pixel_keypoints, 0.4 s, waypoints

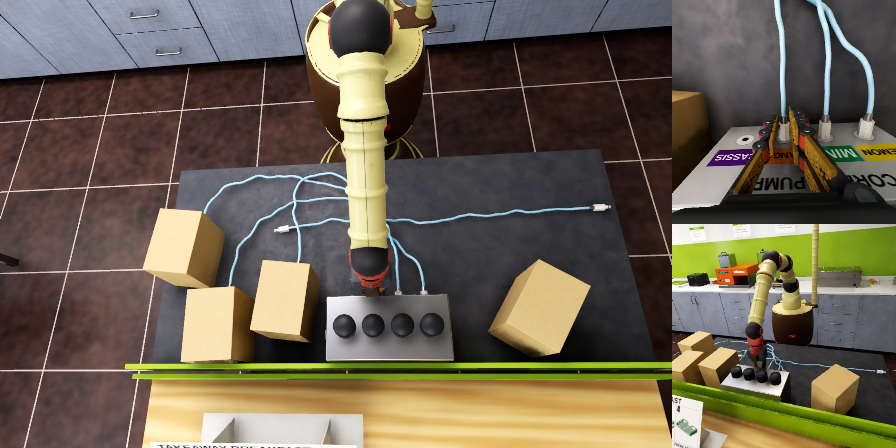R 98 174 1095, 11 39 91, 99 -4 -10, 17. Base. Camera 1148, -11 -36 -93

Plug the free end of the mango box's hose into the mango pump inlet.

R535580498532601496540600498 B500500500
